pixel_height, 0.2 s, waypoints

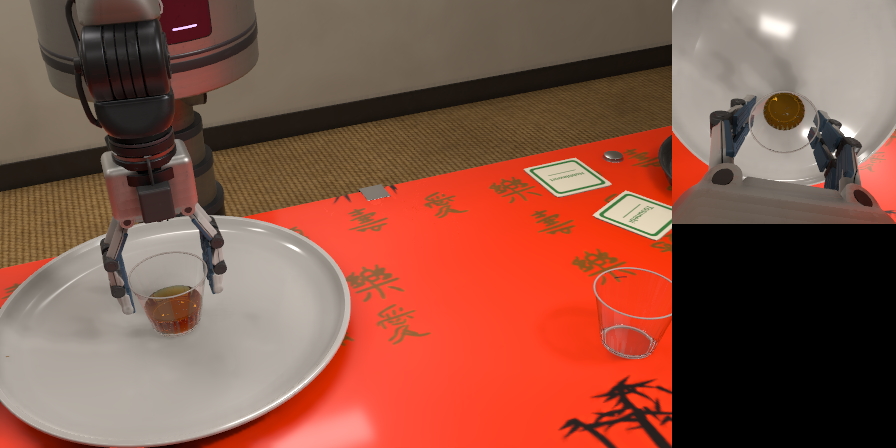R -206 505 697, 0 100 0, 94 0 34, 85. Camera 570, -2 53 85, 100 4 0

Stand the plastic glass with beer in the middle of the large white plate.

R168280065500500500499
